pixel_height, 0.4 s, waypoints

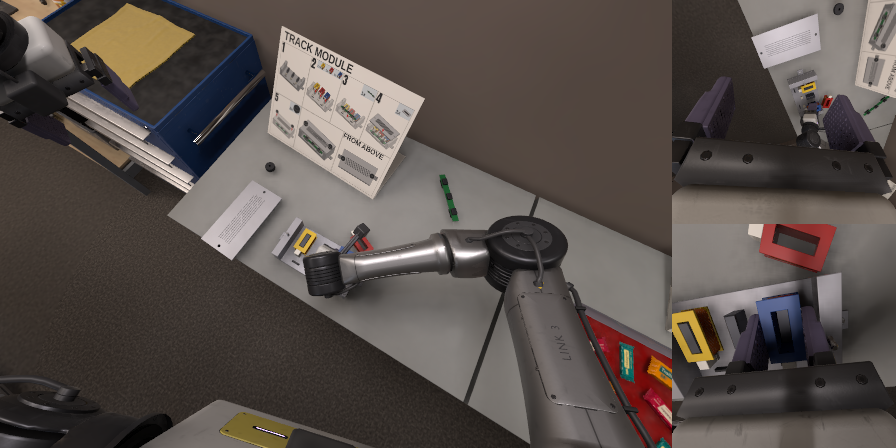R 13 655 156, 20 91 35, 86 0 -51, 36. L -344 287 280, 4 99 15, 86 -11 50, 94. Base. Head 14 69. Camera 712, 0 93 36, 100 0 0

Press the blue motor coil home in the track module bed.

R340260047500500500491 L090112424 B500500500
